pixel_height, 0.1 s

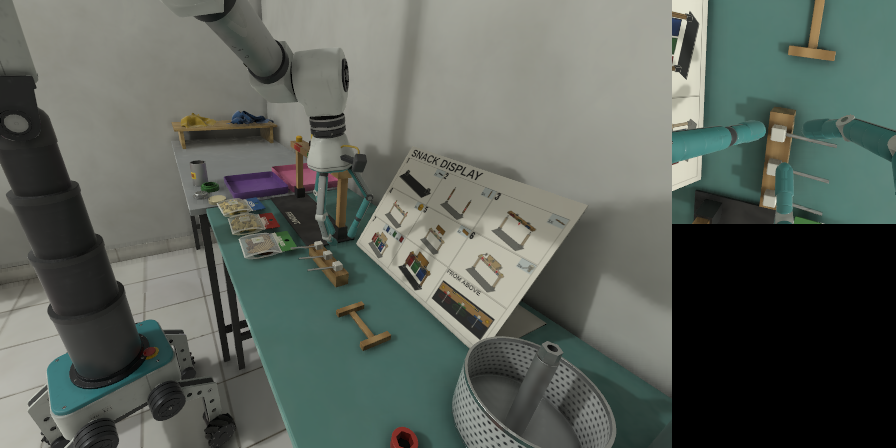R 18 302 556, 13 99 7, -99 13 -9, 35, tips 0 -24 199, 21 12 199, -20 12 200. Base. Camera 441, 2 45 89, 100 -4 0

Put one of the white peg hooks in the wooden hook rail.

R333238117497476499501t500500500i499500500m500500500 B500500500
